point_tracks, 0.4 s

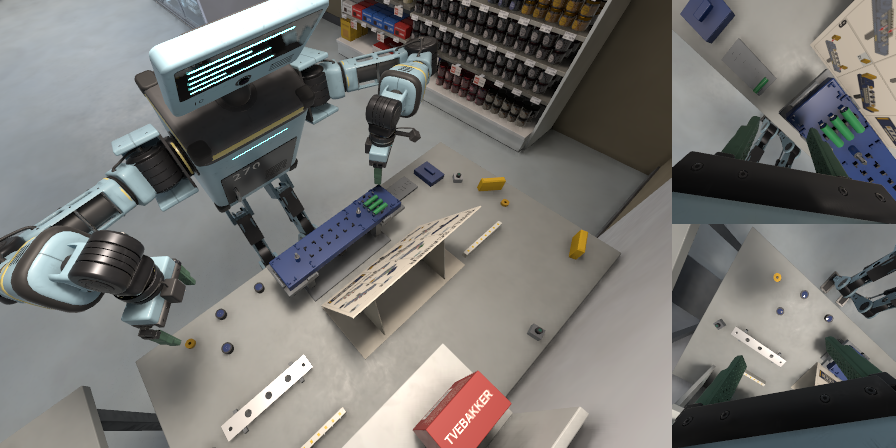R -305 169 603, 7 55 83, -3 -83 55, 110. L 135 -159 924, 8 56 82, -29 80 -52, 66. Base. Camera 887, -7 -56 -83
0: (144.5, 285.2, 0.504)
1: (171.2, 343.1, 0.567)
2: (188.1, 277.8, 0.639)
10: (381.3, 139.1, 0.825)
11: (376.5, 180.8, 0.901)
12: (382.6, 160.5, 0.946)
base: (0.000, 0.000, 0.000)

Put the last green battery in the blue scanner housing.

0: (144.4, 286.0, 0.504)
1: (171.1, 343.8, 0.568)
2: (188.0, 278.4, 0.640)
10: (386.3, 144.4, 0.909)
11: (391.5, 180.9, 0.985)
12: (377.5, 164.5, 1.031)
